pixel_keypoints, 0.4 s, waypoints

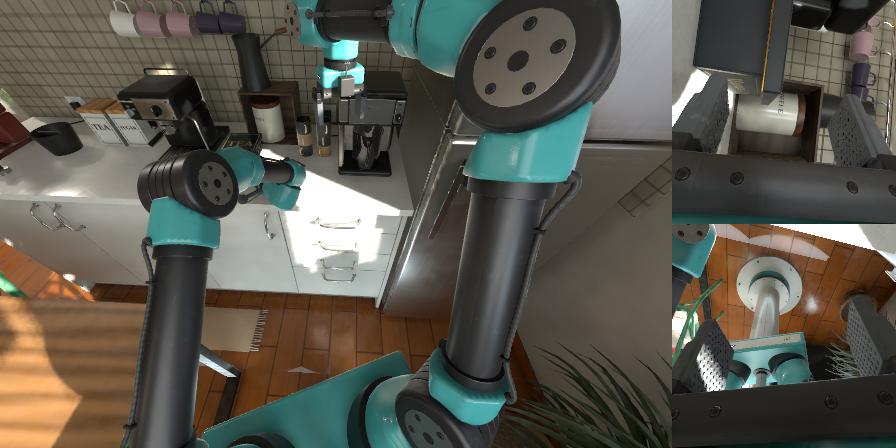R 9 -271 597, 0 66 75, 94 -25 22, 94. L -296 -192 849, -71 -53 46, 0 -66 -75, 82. Camera 589, 0 -66 -75

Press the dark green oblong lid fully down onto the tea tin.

L436439491412394485420435496
